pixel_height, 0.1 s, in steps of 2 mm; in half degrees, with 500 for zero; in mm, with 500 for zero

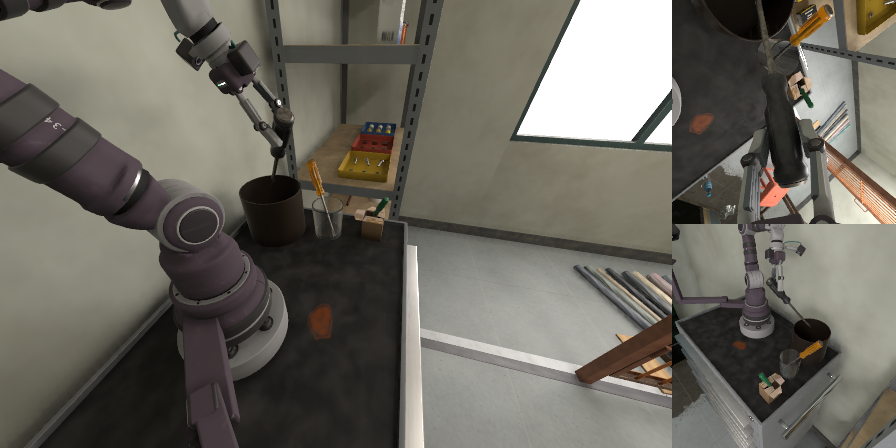R -91 95 367, 43 85 31, 33 -46 82, 29. Camera 1360, 0 61 79, 100 0 0

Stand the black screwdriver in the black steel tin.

R277139621501500500472
